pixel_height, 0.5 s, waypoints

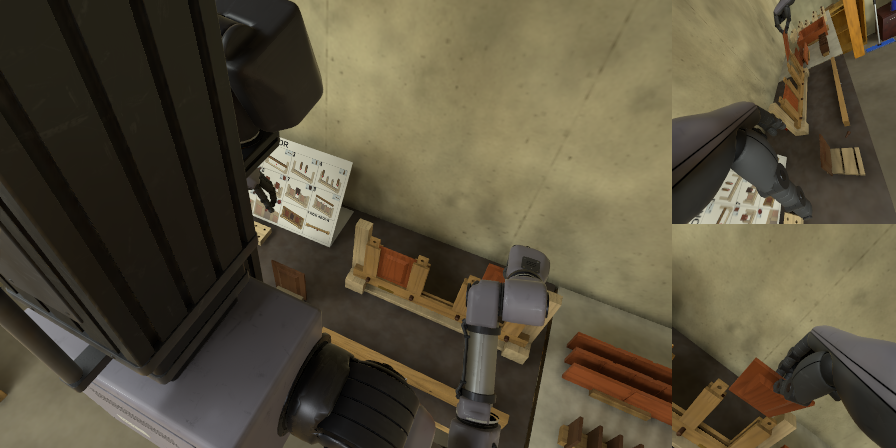R 406 769 553, 22 91 34, 35 -40 85, 0, tips 15 39 124, 21 54 125, 5 54 125, -12 43 56, -28 40 51. L -200 767 743, -1 100 0, -100 -1 -5, 96, tips 15 12 123, 26 -105 124, 5 -106 125, -16 -106 122, -40 -102 103. Base. Camera 1141, 2 74 67, 100 -2 0

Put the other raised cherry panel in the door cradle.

R509274363505500500500t506534482i498480489m500485492r500500500l500500500 L247205374 B500500500
